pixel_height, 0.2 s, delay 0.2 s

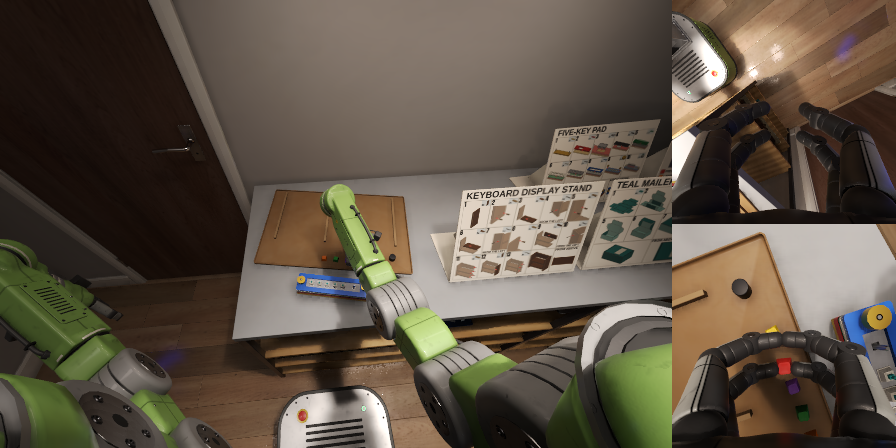R 97 728 422, 37 91 -16, -40 0 -92, 0, tips 18 -7 130, 18 5 130, -18 14 130, -18 -14 130. L -562 628 202, 0 100 0, -89 0 45, 31, tips 18 23 147, 18 -23 147, -18 -24 146, -18 23 146. Base. Head -6 52. Camera 767, 0 79 61, 100 0 0

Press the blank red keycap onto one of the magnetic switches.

R344264068500487500500t500502498i500495497m500497498r500503498 L102316139500500500501t501500500i500500500m500500500r500500500 B500500500 E500500
